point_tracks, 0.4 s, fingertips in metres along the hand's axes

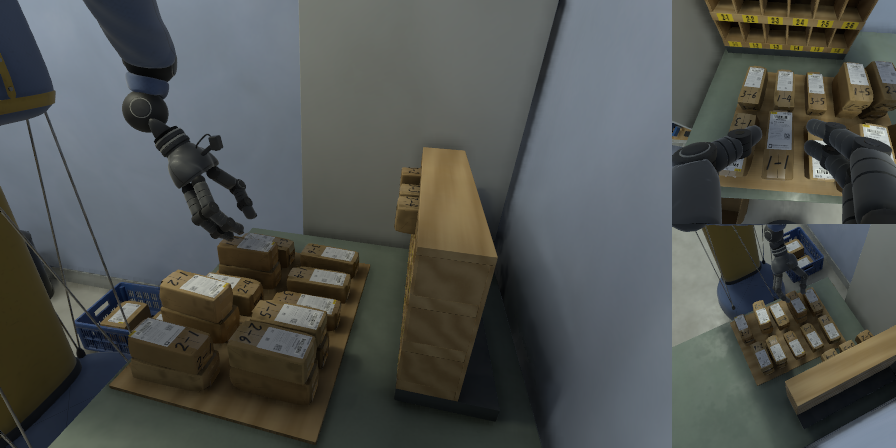R -199 -10 739, 60 76 25, -22 46 -86, 57, tips 0 -40 177, 15 39 178, -15 39 178. Base. Camera 503, 2 -88 -47
0: (197.7, 171.6, 0.710)
1: (246.3, 210.4, 0.773)
2: (229.2, 227.1, 0.706)
3 thumb: (0.000, -0.040, 0.177)
4 index: (0.015, 0.039, 0.178)
5 middle: (-0.015, 0.039, 0.178)
base: (0.000, 0.000, 0.000)

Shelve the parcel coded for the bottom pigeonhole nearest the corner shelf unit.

0: (177.8, 178.1, 0.734)
1: (227.3, 214.5, 0.799)
2: (207.6, 232.1, 0.727)
3 thumb: (0.000, -0.043, 0.177)
4 index: (0.015, 0.042, 0.178)
5 middle: (-0.015, 0.042, 0.178)
